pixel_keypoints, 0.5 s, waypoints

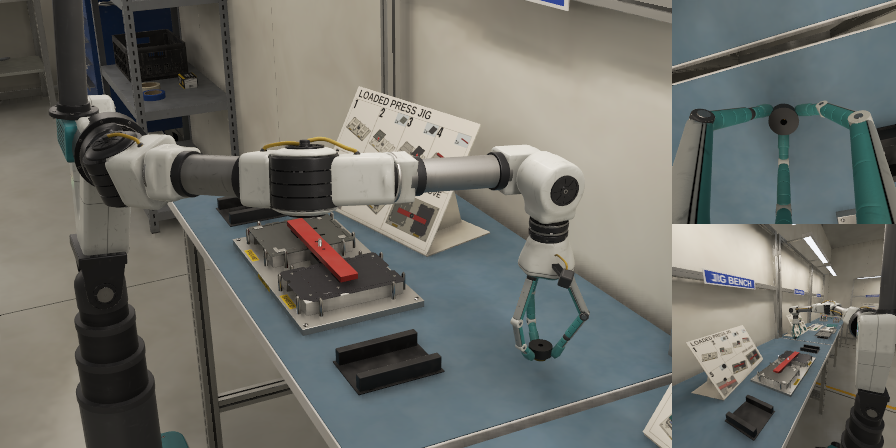R 333 204 1460, 3 91 41, -93 -12 35, 32, tips 0 -23 199, 19 11 199, -20 11 199. Base. Camera 1693, -3 -92 -40

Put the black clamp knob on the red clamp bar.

R657507532665604538643605524t500510498i486492495m514492495 B500500500
